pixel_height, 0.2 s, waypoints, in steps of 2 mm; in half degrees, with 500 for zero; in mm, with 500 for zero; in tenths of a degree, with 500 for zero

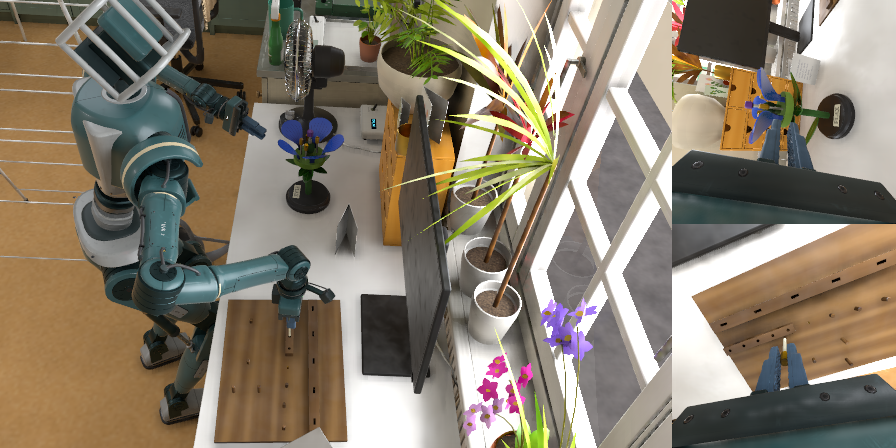R -37 1245 897, 0 100 0, -9 0 -100, 11. L -158 1165 1511, 84 24 -48, -21 97 12, 11. Base. Camera 2111, 4 71 70, 100 -6 0

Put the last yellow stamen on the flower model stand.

R295288455500511500497 L260132473 B500500500
